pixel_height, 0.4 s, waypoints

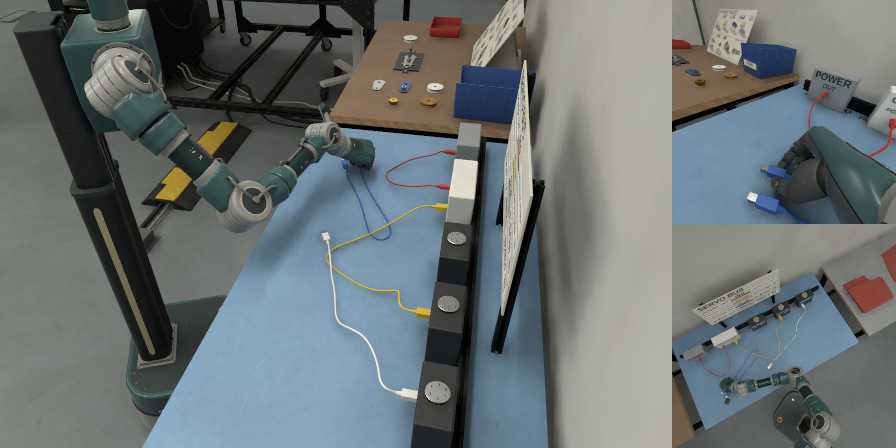R 41 829 1318, -3 87 49, 98 -6 16, 2, tips 16 34 125, 16 58 126, 6 43 74, -10 40 66, -21 39 60. Base. Camera 845, -2 63 78, 100 3 0

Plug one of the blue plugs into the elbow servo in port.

R358159021500501500498t501523490i504479490m500500495r500500495l501502495 B500500500
